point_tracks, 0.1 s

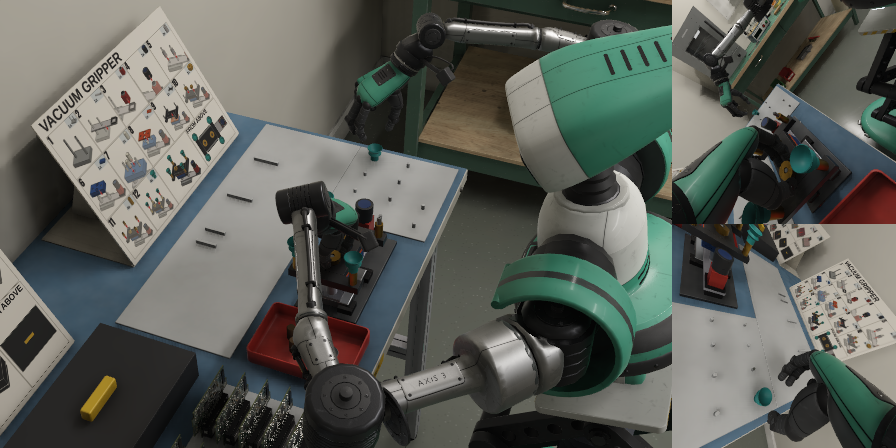R 76 -185 1865, -4 68 74, -91 27 -30, 44, tips 15 18 124, 23 77 125, 6 76 125, -10 40 66, -21 39 59. L -7 51 1542, -14 68 72, -52 56 -64, 21, tips 16 -30 124, 24 -67 125, 6 -65 125, -10 -40 63, -21 -39 57. Base. Camera 1169, 0 -75 -66
0: (379.1, 79.4, 1.776)
1: (389.1, 124.0, 1.874)
2: (359.4, 131.9, 1.855)
3: (0.015, 0.018, 0.124)
4: (0.023, 0.077, 0.125)
5: (0.006, 0.076, 0.125)
6: (-0.010, 0.040, 0.066)
7: (-0.021, 0.039, 0.059)
10: (342.0, 202.7, 1.456)
11: (324.2, 262.2, 1.529)
12: (337.4, 247.4, 1.555)
13: (0.016, -0.030, 0.124)
14: (0.024, -0.067, 0.125)
15: (0.006, -0.065, 0.125)
16: (-0.010, -0.040, 0.063)
17: (-0.021, -0.039, 0.057)
base: (0.000, 0.000, 0.000)

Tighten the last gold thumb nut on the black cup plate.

0: (379.3, 79.2, 1.776)
1: (389.3, 123.8, 1.874)
2: (359.5, 131.7, 1.855)
5: (0.007, 0.076, 0.125)
7: (-0.022, 0.039, 0.059)
10: (336.6, 205.7, 1.450)
11: (323.4, 257.1, 1.537)
12: (337.0, 251.7, 1.546)
13: (0.016, -0.041, 0.121)
14: (0.023, -0.061, 0.123)
15: (0.006, -0.059, 0.123)
16: (-0.010, -0.040, 0.061)
17: (-0.020, -0.040, 0.055)
